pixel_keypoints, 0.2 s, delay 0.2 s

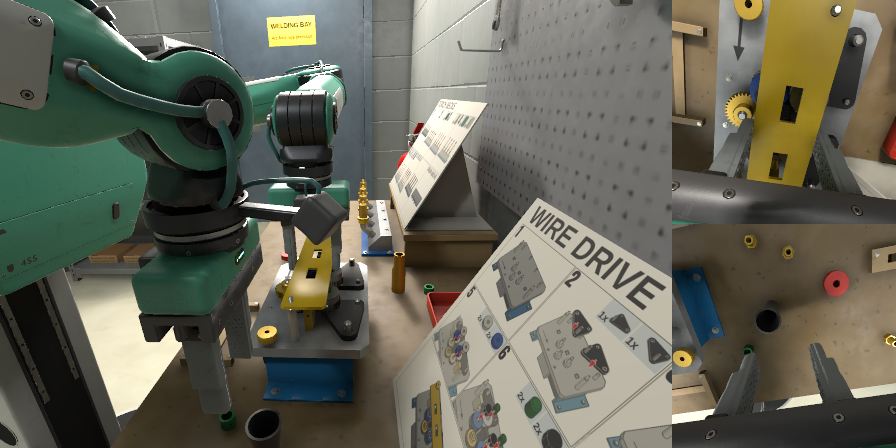R -91 123 294, 4 93 36, -7 36 -93, 48. L -33 57 529, 4 93 36, 100 -1 -8, 55. Base. Camera 379, -4 -93 -36

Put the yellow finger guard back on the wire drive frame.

R369522500 L473447505499559505457559503 B500500500
